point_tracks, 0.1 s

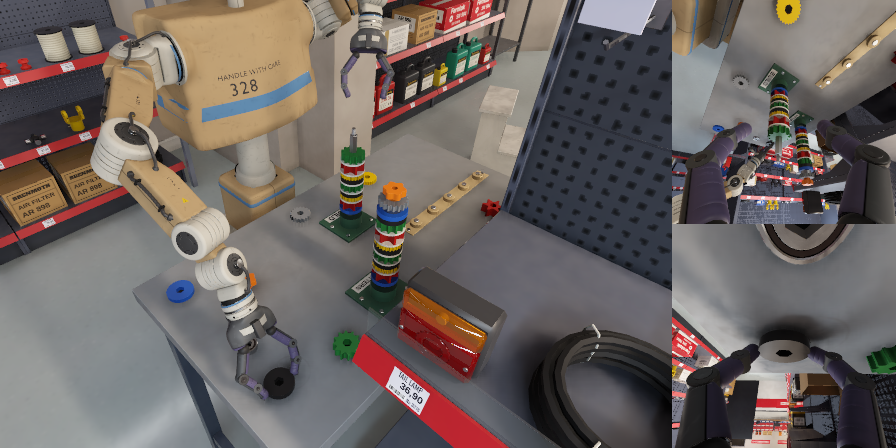R -107 288 794, 39 90 21, 73 -44 52, 53, tips 0 -35 146, 0 35 146. L 75 -334 1088, -6 98 21, 99 7 -7, 74, tips 0 46 146, 0 -45 147. Base. Camera 754, 1 -76 -65
0: (249.0, 323.8, 0.768)
1: (260.8, 391.2, 0.775)
2: (292.4, 366.4, 0.813)
3: (0.000, -0.035, 0.146)
4: (0.000, 0.035, 0.146)
10: (367.9, 41.1, 1.062)
11: (383.1, 92.4, 1.085)
12: (346.1, 90.5, 1.091)
13: (0.000, 0.046, 0.146)
14: (0.000, -0.045, 0.147)
base: (0.000, 0.000, 0.000)

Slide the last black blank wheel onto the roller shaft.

0: (247.9, 318.7, 0.759)
1: (263.3, 384.3, 0.770)
2: (288.7, 364.5, 0.800)
3: (0.000, -0.026, 0.145)
4: (0.000, 0.021, 0.144)
10: (367.9, 41.0, 1.062)
11: (383.0, 92.3, 1.085)
12: (346.1, 90.5, 1.092)
